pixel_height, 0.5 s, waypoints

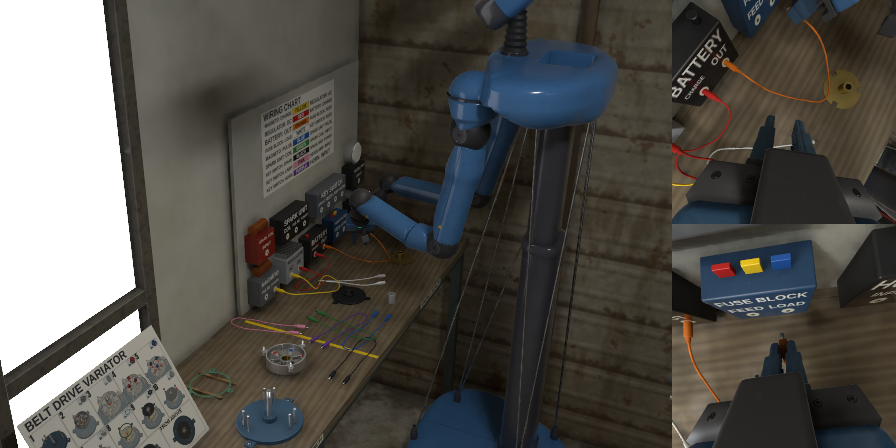R 93 1183 2601, -47 86 18, 36 0 93, 10. L 90 1129 2374, 2 87 50, 100 0 -4, 26. Base. Camera 1256, 0 41 91, 100 -1 0

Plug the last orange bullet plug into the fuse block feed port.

R354229069500504500490 L366243121498539500500 B500500500
